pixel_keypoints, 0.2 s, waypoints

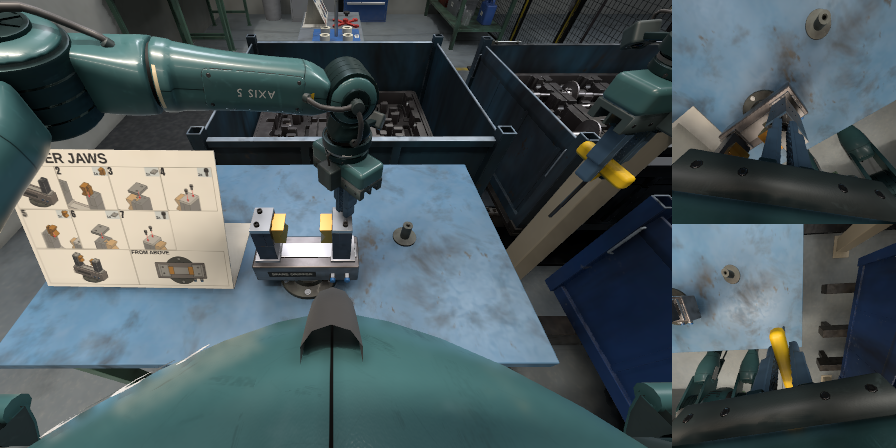R 354 -74 368, 0 63 77, 98 -14 11, 16. L 16 -30 493, 0 63 78, 65 58 -48, 8. Base. Head -1 51. Camera 569, 0 -63 -77

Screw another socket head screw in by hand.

R844277500751419502764416497 L510392501518481501498468501 E500500
